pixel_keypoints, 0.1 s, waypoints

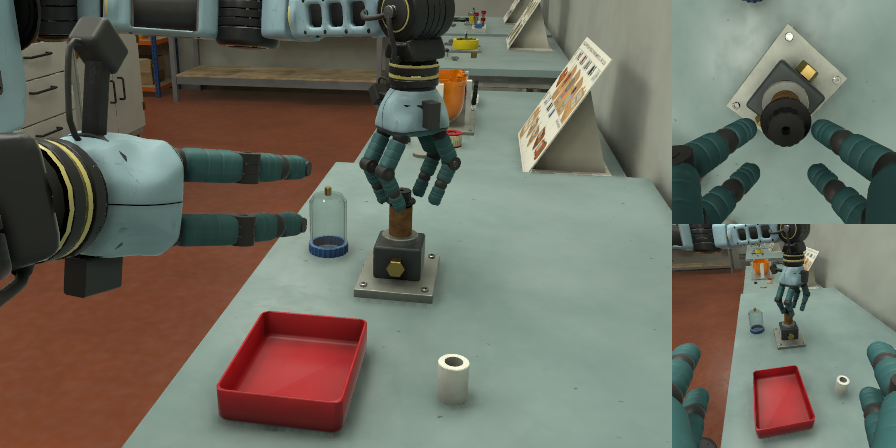R -91 -26 485, 35 -10 93, 93 13 -34, 112, tips 19 -66 131, 19 66 131, -19 66 131, -19 -66 131. L 92 -38 899, 0 93 36, 89 -17 43, 37, tips 18 26 131, 19 -27 131, -19 -26 131, -19 26 131. Base. Camera 410, 0 -93 -35

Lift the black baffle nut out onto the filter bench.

R246457501286425501454457501 L562310499583456475536449523t500500500i500500500m500500500r500500500 B499500500
